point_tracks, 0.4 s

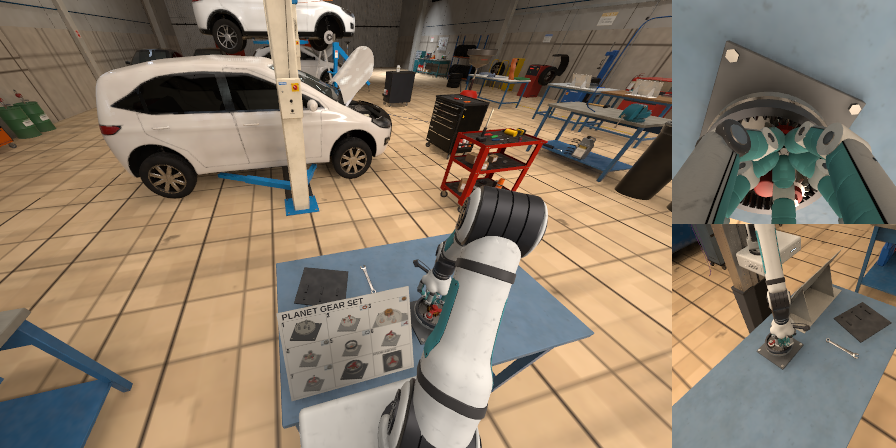R 371 293 894, 0 78 63, 96 18 -23, 9, tips 0 -13 146, 12 -2 145, 7 10 145, -7 10 146, -12 -3 145. Base. Camera 883, 0 -78 -63
0: (437.4, 278.1, 0.819)
1: (425.0, 296.3, 0.897)
2: (432.7, 298.1, 0.891)
3: (0.000, -0.013, 0.146)
4: (0.012, -0.002, 0.145)
5: (0.007, 0.010, 0.145)
6: (-0.007, 0.010, 0.146)
7: (-0.012, -0.003, 0.145)
base: (0.000, 0.000, 0.000)

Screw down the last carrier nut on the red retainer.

0: (437.1, 278.5, 0.820)
1: (426.7, 295.6, 0.902)
2: (430.3, 299.6, 0.888)
3: (-0.001, -0.010, 0.144)
4: (0.008, -0.001, 0.143)
5: (0.006, 0.007, 0.144)
6: (-0.005, 0.005, 0.144)
7: (-0.009, -0.004, 0.144)
